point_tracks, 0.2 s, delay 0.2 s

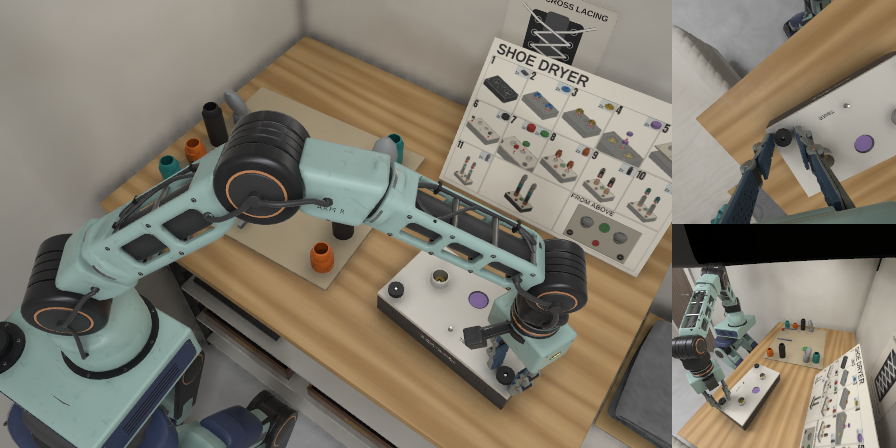R 263 226 893, 4 59 81, -50 -69 53, 36. Base. Camera 1746, -4 -59 -81
0: (523.8, 336.2, 0.796)
1: (518.7, 385.3, 0.878)
2: (494.6, 355.2, 0.907)
base: (0.000, 0.000, 0.000)

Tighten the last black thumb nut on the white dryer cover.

0: (524.0, 336.5, 0.796)
1: (525.2, 372.7, 0.889)
2: (487.6, 367.8, 0.896)
